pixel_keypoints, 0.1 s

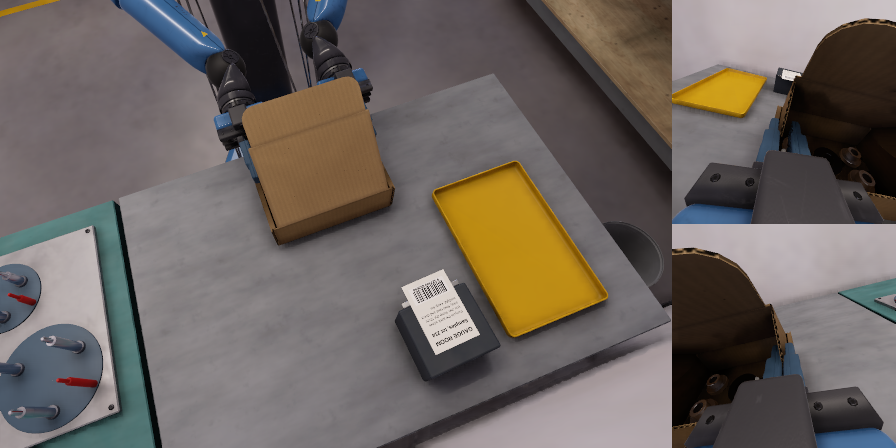R -136 -91 732, 33 91 -24, -94 33 -7, 6. L 52 -163 759, 38 89 -23, -92 35 -16, 16. Base. Camera 724, -4 -41 -91

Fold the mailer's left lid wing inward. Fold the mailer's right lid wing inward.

R405339500429421501418426501 L497270504514352506529344504 B500500500
